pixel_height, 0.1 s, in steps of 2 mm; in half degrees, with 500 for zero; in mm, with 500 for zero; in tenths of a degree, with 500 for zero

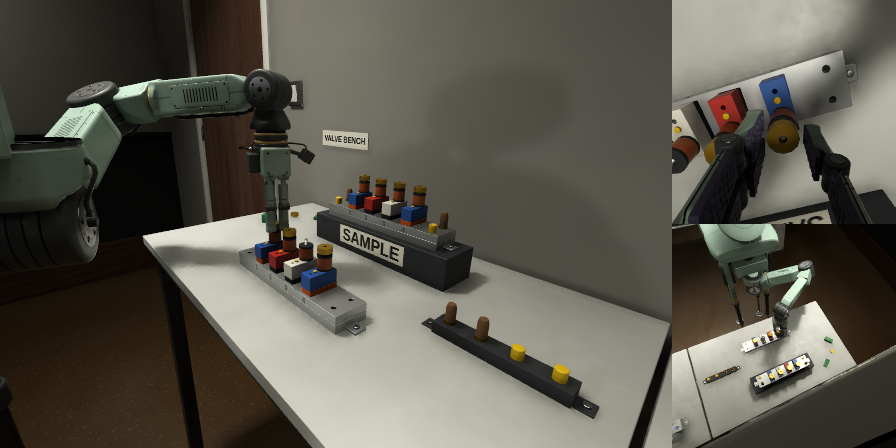R -123 208 652, 0 100 0, -40 0 92, 33. Base. Camera 1175, 0 32 95, 100 -1 0

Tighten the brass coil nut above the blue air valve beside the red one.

R274218484500440500500 B500500500
